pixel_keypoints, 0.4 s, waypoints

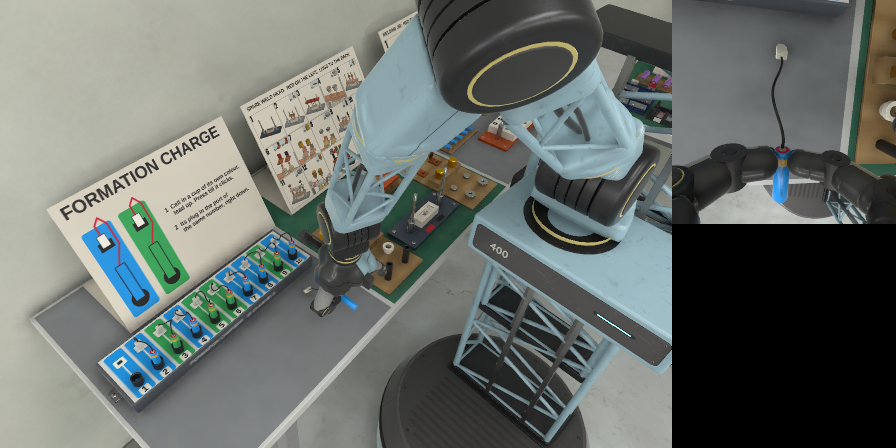R 9 145 1040, -4 54 84, 64 -63 44, 7, tips 0 -17 157, 30 100 174, 0 13 159, -30 100 174. Base. Camera 915, 1 -71 -70

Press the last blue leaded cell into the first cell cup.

R501562431480590446487579444t500503499i500500500m500496498r500500500 B500500500
